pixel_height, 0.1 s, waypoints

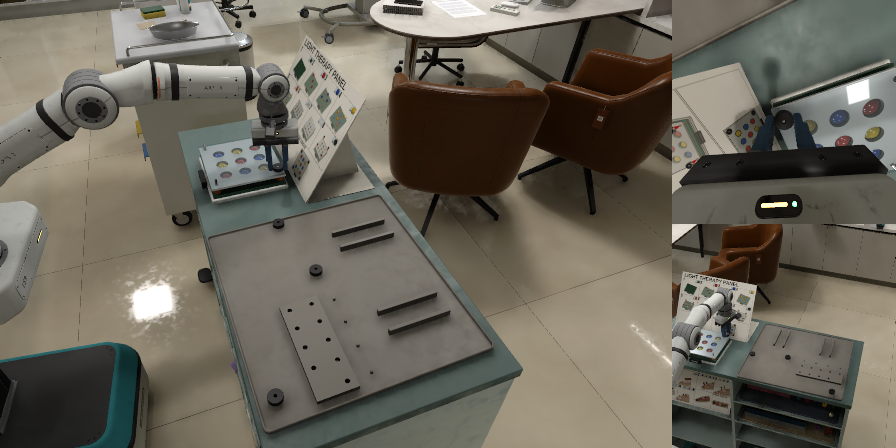R -140 711 1027, 0 100 0, -99 0 -10, 27. Base. Camera 781, 1 66 75, 100 -1 0

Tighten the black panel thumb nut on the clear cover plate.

R277164070499524500473 B499500500
